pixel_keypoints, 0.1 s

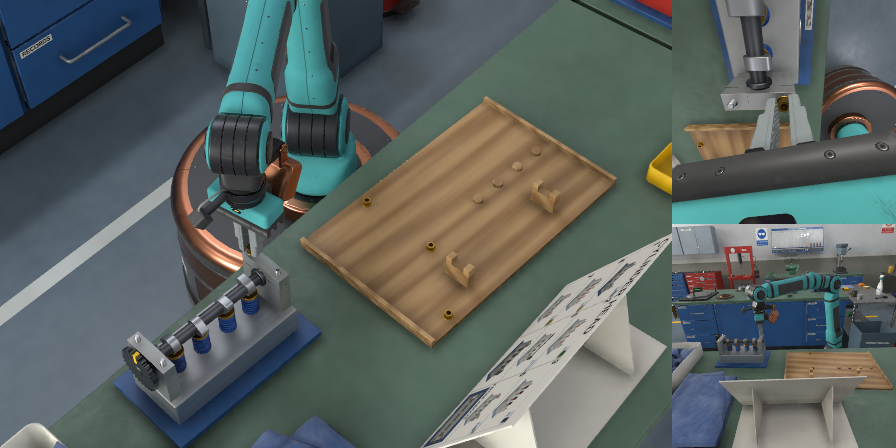R -133 33 1755, 2 64 76, -83 -42 37, 12. Camera 1533, -2 -64 -77

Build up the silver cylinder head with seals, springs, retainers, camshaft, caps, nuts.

R408456502417538502412524502
